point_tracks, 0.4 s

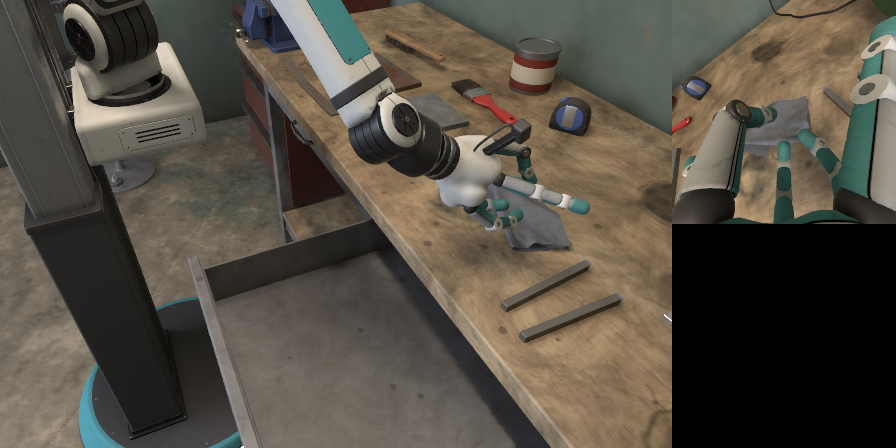R 263 -41 760, 81 29 51, -48 83 30, 38, tips 0 -27 147, 113 -37 129, 16 21 147, -16 22 147, -112 -37 130. Camera 702, -3 -77 -63
0: (458.4, 166.5, 0.699)
1: (526.9, 177.9, 0.751)
2: (503.8, 211.2, 0.768)
3: (0.000, -0.027, 0.147)
4: (0.113, -0.037, 0.129)
5: (0.016, 0.021, 0.147)
6: (-0.016, 0.022, 0.147)
7: (-0.112, -0.037, 0.130)

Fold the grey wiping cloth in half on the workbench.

0: (476.2, 129.8, 0.715)
1: (523.9, 164.0, 0.787)
2: (494.8, 190.1, 0.796)
6: (-0.015, 0.021, 0.147)
7: (-0.113, -0.037, 0.129)
